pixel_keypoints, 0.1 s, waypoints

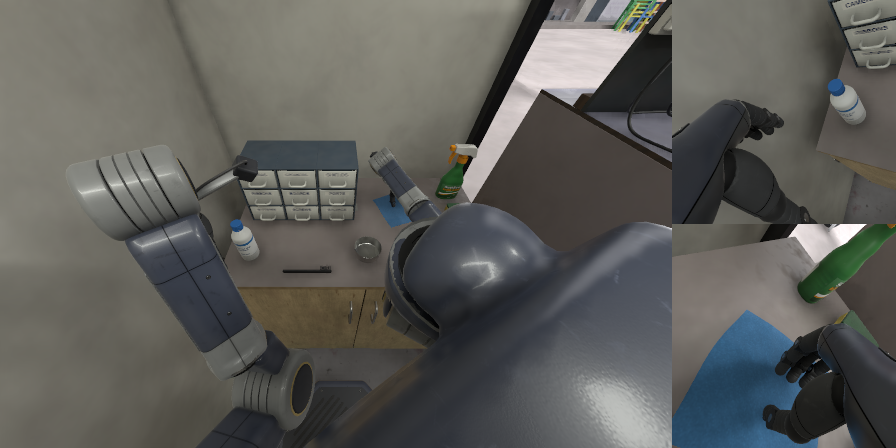R 244 -82 862, 0 69 72, 94 -24 23, 33, tips 15 23 124, 21 71 125, 4 71 125, -12 71 122, -27 74 109. L -235 43 407, 0 67 74, 71 53 -47, 96, tips 15 12 123, 21 -106 124, 4 -106 125, -13 -107 122, -28 -104 102. Head -45 48. Camera 614, 0 -67 -75

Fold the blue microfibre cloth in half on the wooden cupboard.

R569429501556470501568466501t500500500i500500500m500500500r500500500l500500500 L335460497386563498358508498 E499500
